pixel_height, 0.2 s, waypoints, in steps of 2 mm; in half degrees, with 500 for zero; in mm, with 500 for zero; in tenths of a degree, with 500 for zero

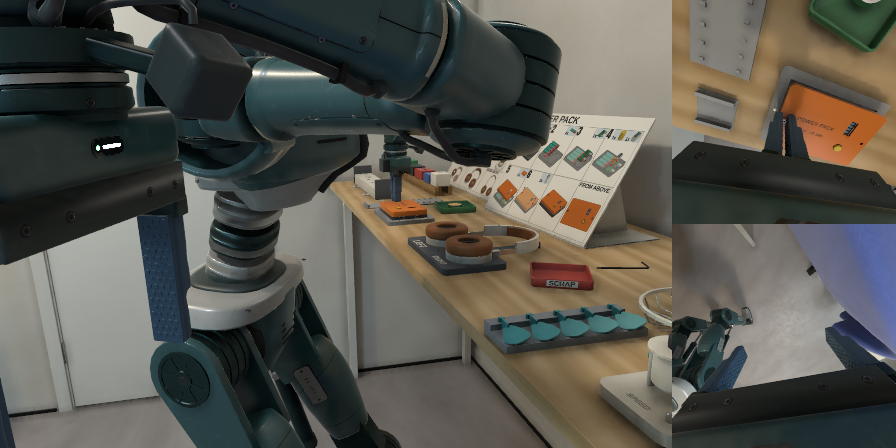R -118 125 226, 0 100 0, -28 0 -96, 110. L 160 304 1496, -1 100 1, 28 1 -96, 6. Base. Camera 1200, -1 24 97, 100 4 0

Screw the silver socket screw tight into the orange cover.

R098371538 L395196448500496500507 B500500500
